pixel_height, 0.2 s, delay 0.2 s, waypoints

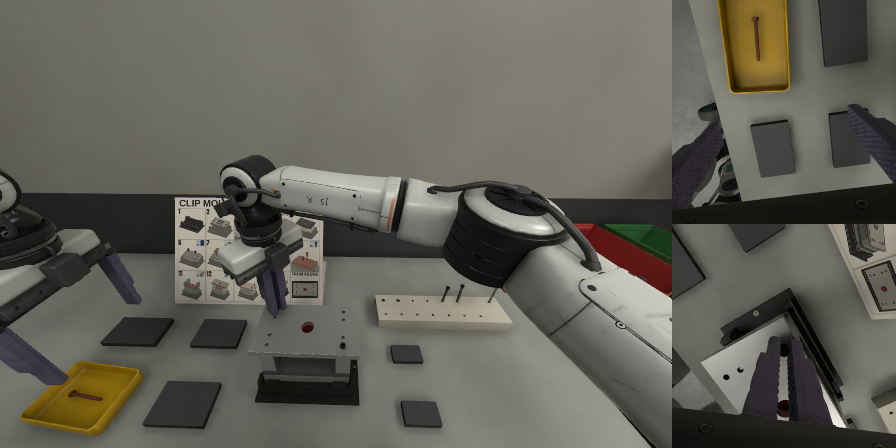R -118 368 299, 0 100 0, 64 0 77, 9. L -400 350 231, 0 100 0, 3 0 100, 128. Base. Camera 527, 0 51 86, 100 0 0

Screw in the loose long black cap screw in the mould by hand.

R276304159501558500491 L099330177499500500500 B500500500
